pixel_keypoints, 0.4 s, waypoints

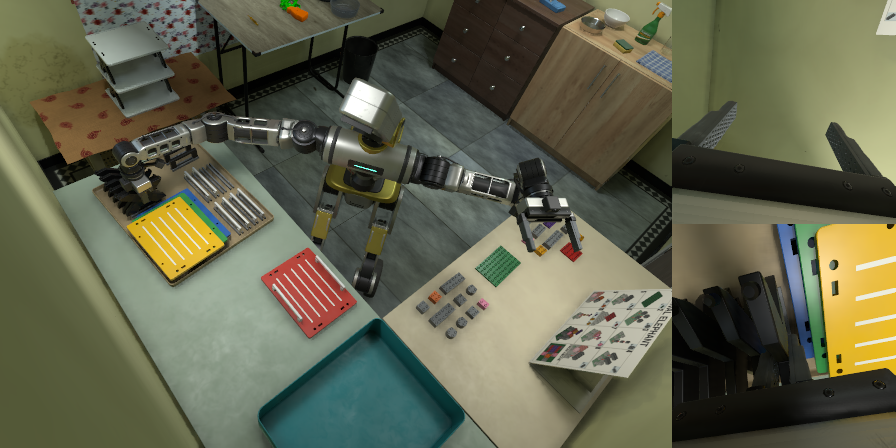R -651 -89 1434, -12 57 81, 70 63 -34, 12. L 520 53 1011, 7 91 -42, 99 0 15, 110. Base. Camera 1268, 12 -57 -81

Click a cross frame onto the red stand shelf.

R299405446307440449310446452 L702465500 B500500500
